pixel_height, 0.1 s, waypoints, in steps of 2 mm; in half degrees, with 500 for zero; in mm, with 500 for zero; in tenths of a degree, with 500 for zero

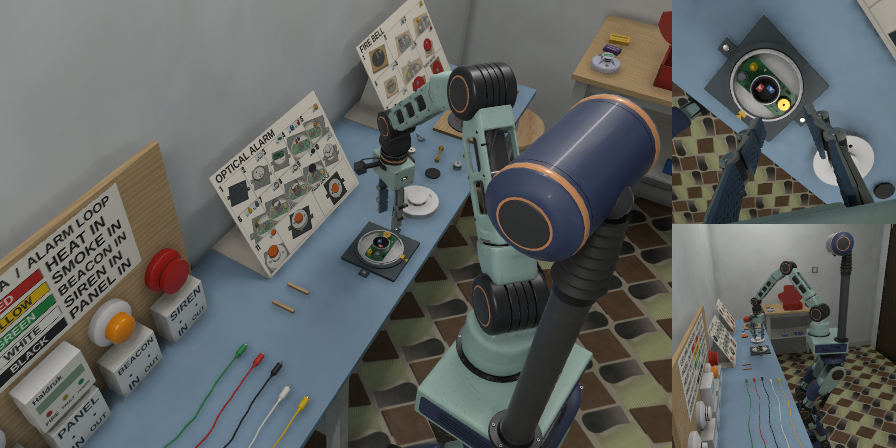R 129 1138 1152, 0 100 0, -48 0 88, 52. Base. Camera 2046, 0 71 70, 100 1 0

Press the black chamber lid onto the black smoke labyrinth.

R389212454500500500500 B504455499
